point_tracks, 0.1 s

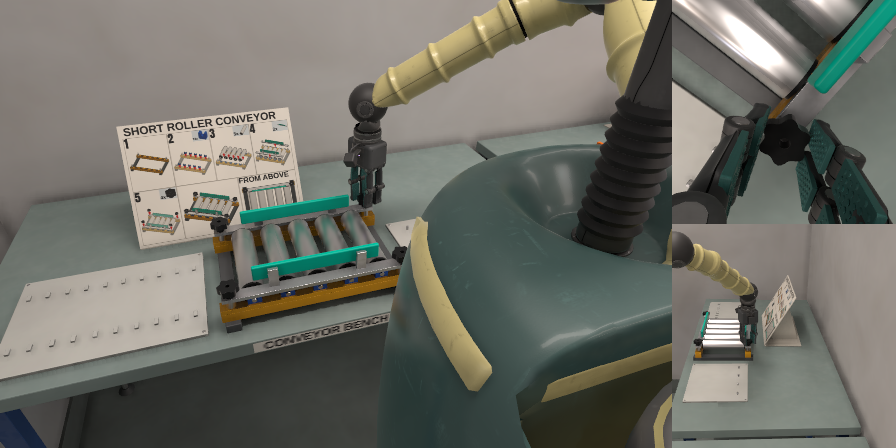R 74 -72 1102, 2 82 57, -62 -44 65, 36. Base. Camera 659, -2 -83 -56
0: (366.1, 149.2, 1.034)
1: (372.5, 198.3, 1.084)
2: (357.6, 189.4, 1.120)
base: (0.000, 0.000, 0.000)

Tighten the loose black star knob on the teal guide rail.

0: (365.7, 149.3, 1.034)
1: (374.1, 199.6, 1.079)
2: (355.3, 188.5, 1.125)
